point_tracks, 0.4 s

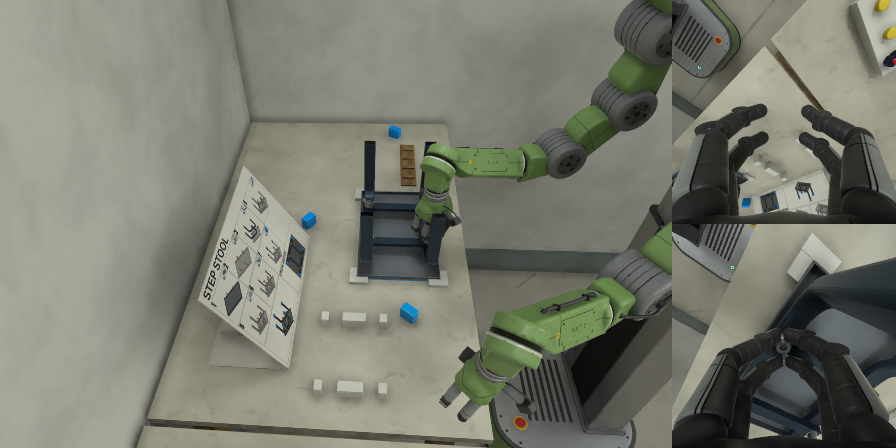R 254 33 1298, 4 70 71, -84 41 -35, 0, tips 18 -9 147, 18 6 146, -18 8 147, -18 -7 147. L 241 321 895, -8 61 79, -72 51 -47, 37, tips 18 26 146, 18 -27 146, -18 -26 146, -18 27 146. Base. Camera 1874, -4 -70 -71
0: (433.7, 203.0, 1.213)
1: (431.8, 233.8, 1.302)
2: (426.1, 236.9, 1.295)
3: (0.018, -0.009, 0.147)
4: (0.018, 0.006, 0.146)
5: (-0.018, 0.008, 0.147)
6: (-0.018, -0.007, 0.147)
10: (485.1, 371.5, 0.801)
11: (454.8, 405.6, 0.882)
12: (473.0, 384.8, 0.909)
13: (0.018, 0.026, 0.146)
14: (0.018, -0.027, 0.146)
15: (-0.018, -0.026, 0.146)
16: (-0.018, 0.027, 0.146)
base: (0.000, 0.000, 0.000)

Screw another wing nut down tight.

0: (434.0, 201.3, 1.206)
1: (433.2, 231.7, 1.297)
2: (424.9, 236.2, 1.287)
3: (0.018, -0.015, 0.146)
4: (0.018, 0.013, 0.146)
5: (-0.018, 0.015, 0.146)
6: (-0.018, -0.013, 0.146)
10: (485.0, 372.0, 0.801)
11: (454.8, 406.1, 0.882)
12: (473.0, 385.3, 0.908)
